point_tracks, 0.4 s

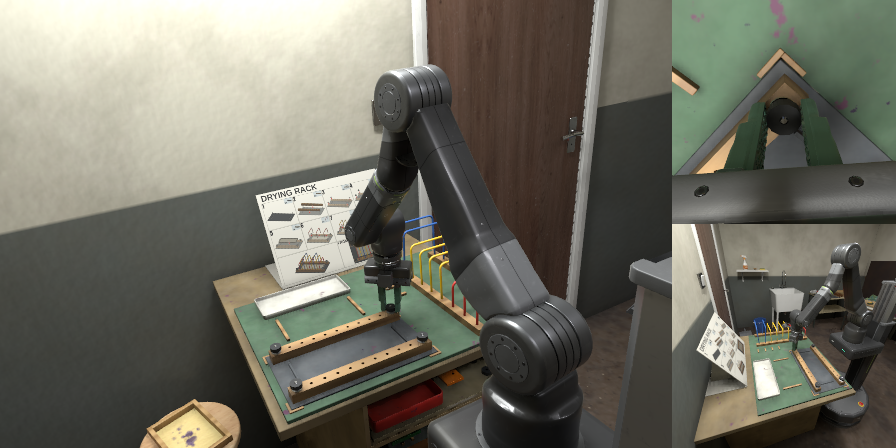R 137 206 1168, 10 92 37, 94 3 -33, 25. Base. Camera 690, -10 -92 -37
0: (386.8, 262.3, 1.124)
1: (381.0, 304.2, 1.175)
2: (398.5, 305.7, 1.160)
base: (0.000, 0.000, 0.000)

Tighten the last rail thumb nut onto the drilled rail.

0: (386.9, 262.6, 1.123)
1: (387.9, 303.3, 1.177)
2: (391.5, 307.1, 1.159)
